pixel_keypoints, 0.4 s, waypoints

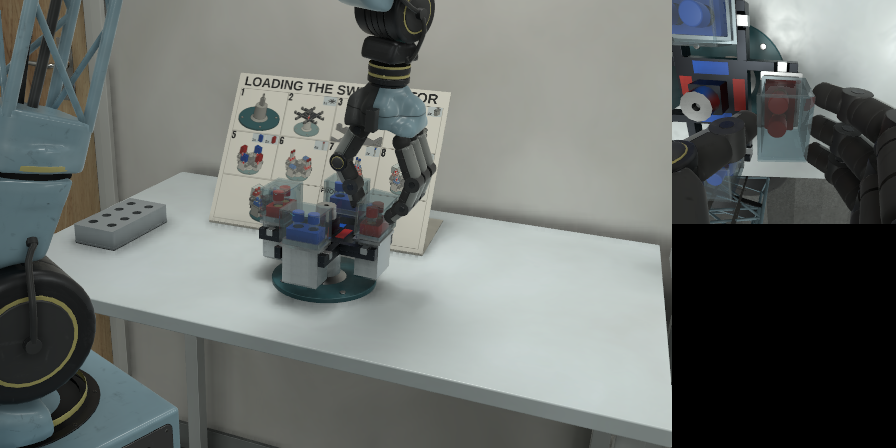R 64 -39 1112, -5 91 42, 92 21 -34, 41, tips 0 -33 175, 30 31 178, 0 31 178, -30 31 178. Base. Camera 514, 3 -93 -36

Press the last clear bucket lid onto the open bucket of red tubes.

R547345503526455501554464505t500508498i500495499m500495499r500496499 B500500500
